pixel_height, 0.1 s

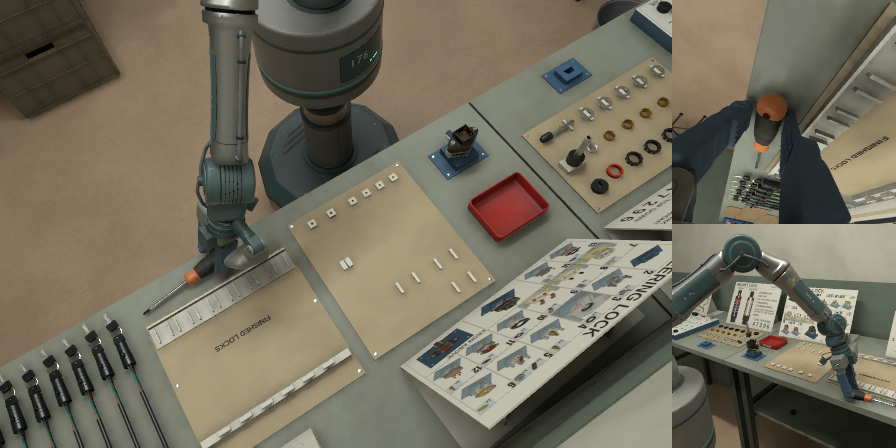R -275 944 368, -27 94 -21, 63 1 -78, 40. Camera 964, -5 90 43, 100 5 0

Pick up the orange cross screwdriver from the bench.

R220264017500500500500
